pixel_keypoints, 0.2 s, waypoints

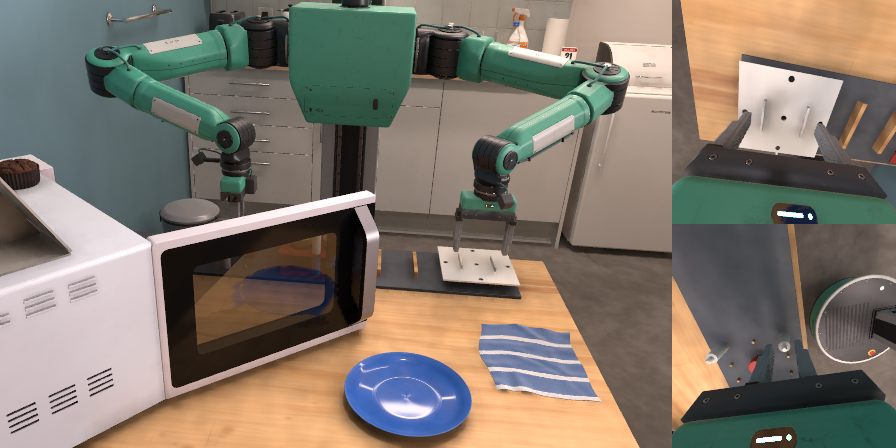R -230 -5 1389, -4 91 41, 8 -40 91, 30. L 314 50 1295, -5 92 40, -100 -7 5, 94. Base. Camera 634, 4 -91 -41

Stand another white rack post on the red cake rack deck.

R400433505399511505404498505 L651456500 B500501500
